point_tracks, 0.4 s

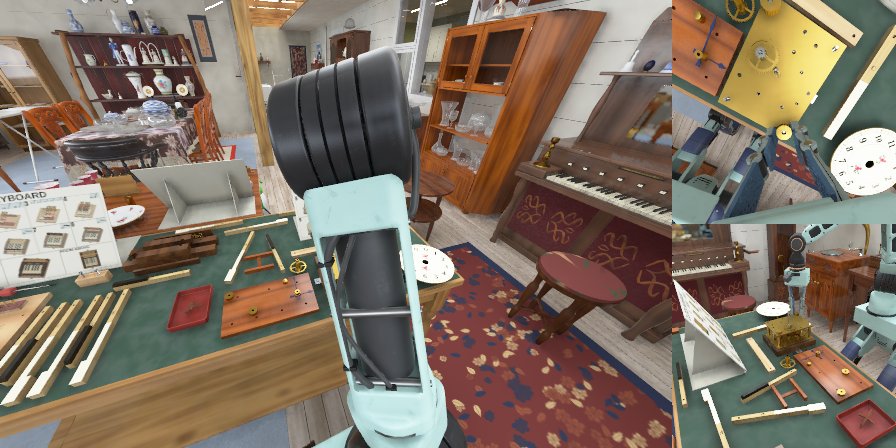R 92 114 673, 0 81 58, 44 -52 73, 25. Base. Camera 603, 0 -81 -58
0: (369.2, 229.2, 0.603)
1: (363.0, 266.0, 0.656)
2: (368.1, 256.4, 0.689)
base: (0.000, 0.000, 0.000)

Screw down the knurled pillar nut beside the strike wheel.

0: (369.1, 229.1, 0.603)
1: (362.8, 262.1, 0.669)
2: (368.4, 259.9, 0.676)
